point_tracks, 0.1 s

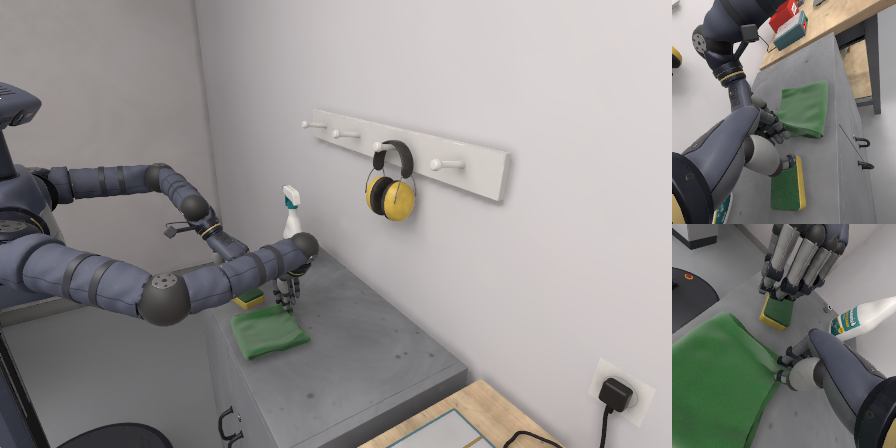R -138 213 1028, 3 94 34, -55 -27 79, 0, tips 15 39 126, 23 52 126, 4 50 126, -12 47 122, -27 49 109. L -271 156 1023, 8 93 36, -87 -11 47, 24, tips 15 -27 125, 21 -66 125, 4 -67 126, -12 -66 122, -28 -68 109. Camera 645, 0 -92 -39
0: (279.5, 262.4, 0.988)
1: (284.9, 304.9, 1.020)
2: (281.5, 301.6, 1.036)
3: (0.015, 0.039, 0.126)
4: (0.023, 0.052, 0.126)
5: (0.004, 0.050, 0.126)
6: (-0.012, 0.047, 0.122)
7: (-0.027, 0.049, 0.109)
10: (224.3, 240.6, 0.979)
11: (226.3, 280.4, 1.033)
12: (238.8, 283.5, 1.013)
13: (0.015, -0.027, 0.125)
14: (0.021, -0.066, 0.125)
15: (0.004, -0.067, 0.126)
16: (-0.012, -0.066, 0.122)
17: (-0.028, -0.068, 0.109)

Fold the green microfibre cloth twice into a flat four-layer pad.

0: (279.5, 258.2, 0.984)
1: (284.9, 300.9, 1.016)
2: (281.6, 297.7, 1.032)
3: (0.016, 0.056, 0.120)
4: (0.021, 0.041, 0.122)
5: (0.004, 0.047, 0.124)
10: (223.5, 231.3, 1.011)
11: (225.8, 271.0, 1.063)
12: (238.9, 272.6, 1.046)
13: (0.015, -0.028, 0.125)
14: (0.021, -0.066, 0.126)
16: (-0.012, -0.066, 0.121)
